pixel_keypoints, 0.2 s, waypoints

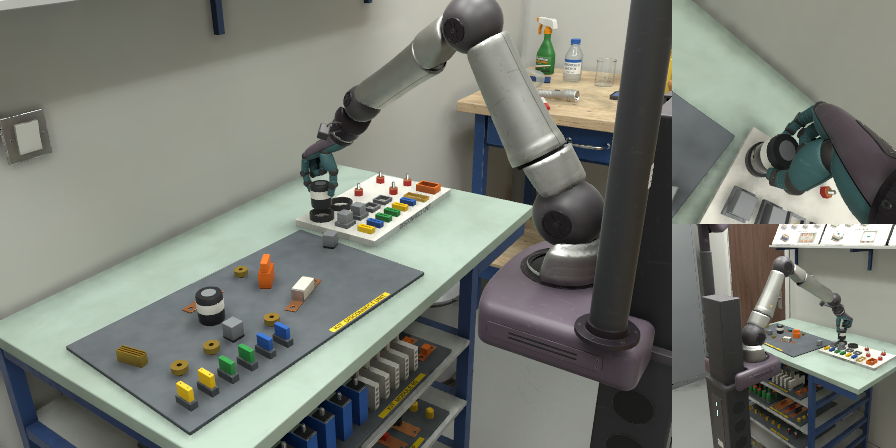R -35 -81 1535, 5 91 41, -81 -21 55, 27, tips 15 18 124, 16 75 126, 6 45 63, -10 43 56, -22 41 51. Base. Camera 654, -4 -91 -41

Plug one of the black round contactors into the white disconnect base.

R481376503490452505479449500t501517497i502483497m500500500r500499500l501499501
